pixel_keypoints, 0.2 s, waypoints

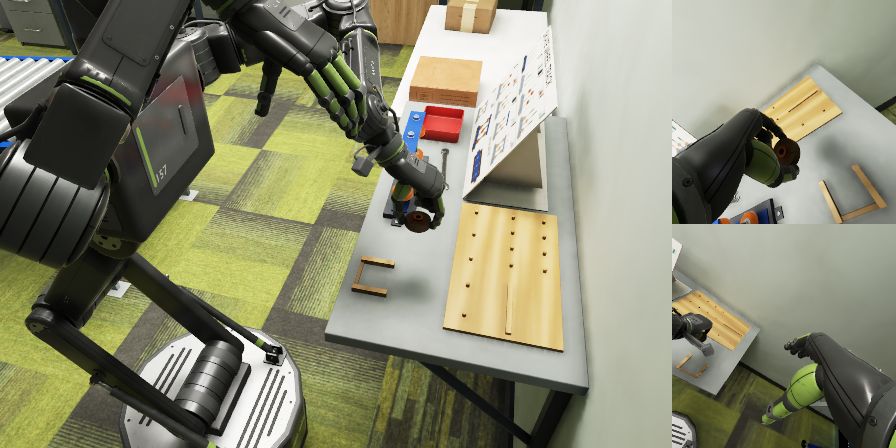R -33 -131 625, 3 74 67, 96 16 -22, 96, tips 15 -12 123, 21 106 124, 4 106 125, -13 107 122, -28 104 102. L 153 -6 984, 4 75 66, -96 -15 22, 27, tips 15 -18 125, 15 -75 126, 6 -45 63, -10 -43 56, -22 -42 51. Base. Camera 1599, -3 -75 -67

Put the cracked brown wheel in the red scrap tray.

R464180500426325500519342500 L592314564579394558595397562t501490499i501510499m500500500r500500500l501501500 B500500500
